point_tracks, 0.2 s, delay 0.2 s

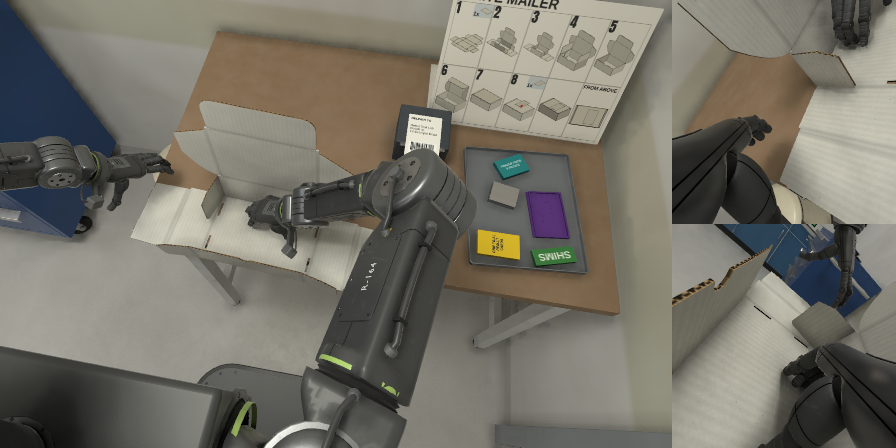R -144 13 916, -4 39 92, -91 -40 14, 81, tips 13 -11 103, 17 86 105, 1 80 104, -11 87 102, -24 85 87. L -415 -70 905, -7 47 88, -71 60 -38, 81, tips 13 31 89, 18 -110 90, 4 -110 91, -10 -111 87, -26 -106 69. Base. Camera 1652, 1 -42 -91
0: (262.1, 205.0, 0.806)
1: (289.6, 238.1, 0.909)
2: (248.6, 219.7, 0.923)
3: (0.013, -0.011, 0.103)
4: (0.017, 0.086, 0.105)
5: (0.001, 0.080, 0.104)
6: (-0.011, 0.087, 0.102)
7: (-0.024, 0.085, 0.087)
10: (121.3, 156.0, 0.800)
11: (121.1, 203.8, 0.886)
12: (162.3, 177.3, 0.924)
13: (0.013, 0.031, 0.089)
14: (0.018, -0.110, 0.090)
15: (0.004, -0.110, 0.091)
16: (-0.010, -0.111, 0.087)
17: (-0.026, -0.106, 0.069)
base: (0.000, 0.000, 0.000)

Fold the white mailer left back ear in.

0: (262.1, 207.6, 0.814)
1: (289.5, 240.5, 0.916)
2: (249.3, 223.0, 0.931)
3: (0.012, -0.006, 0.104)
5: (0.003, 0.085, 0.105)
7: (-0.024, 0.086, 0.087)
10: (135.9, 155.8, 0.815)
11: (138.3, 209.4, 0.890)
12: (168.6, 176.8, 0.941)
17: (-0.027, -0.105, 0.070)
